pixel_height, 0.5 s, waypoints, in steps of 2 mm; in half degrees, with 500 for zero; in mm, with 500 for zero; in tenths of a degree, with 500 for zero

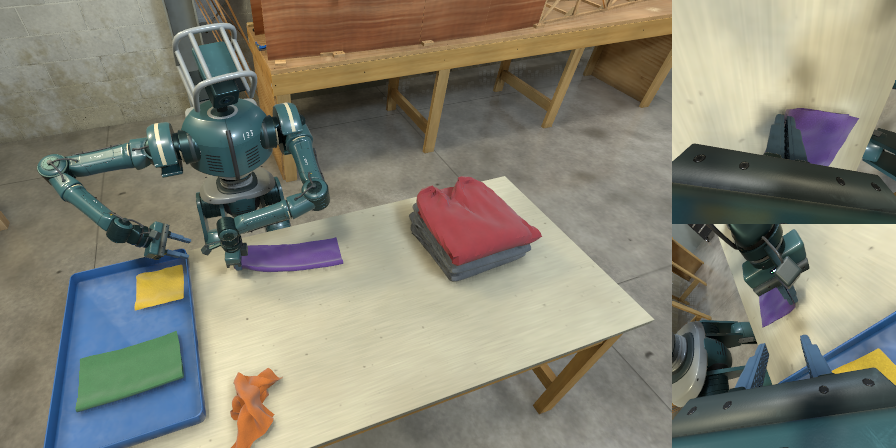R -503 1009 911, 72 65 24, 2 33 -94, 45. L -343 1111 919, -1 100 10, -12 -10 99, 3. Base. Camera 1938, 0 70 71, 100 0 0

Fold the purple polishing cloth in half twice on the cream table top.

R185247465500500500500 L238261431501489523497 B500500500
